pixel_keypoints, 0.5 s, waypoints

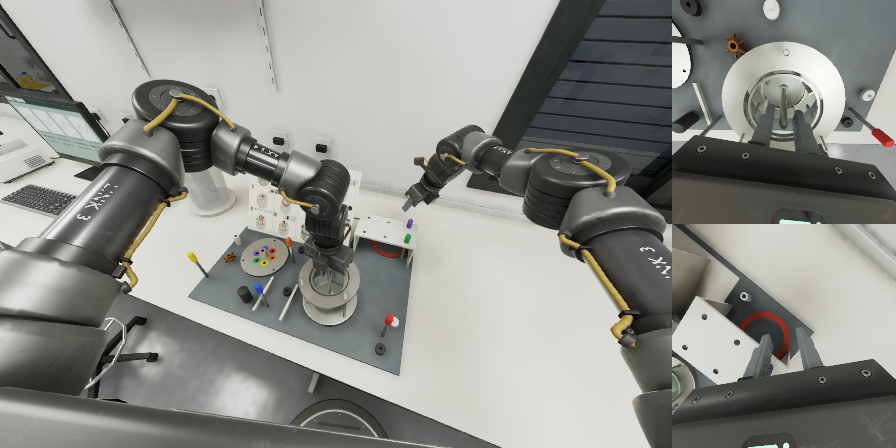R 260 -65 786, -19 45 88, 84 -39 38, 34. L -18 134 602, 0 70 72, 86 37 -36, 26. Base. Camera 682, 0 -70 -72

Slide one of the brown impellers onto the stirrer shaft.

R591441500 L490515452500567458484556458 B500500500
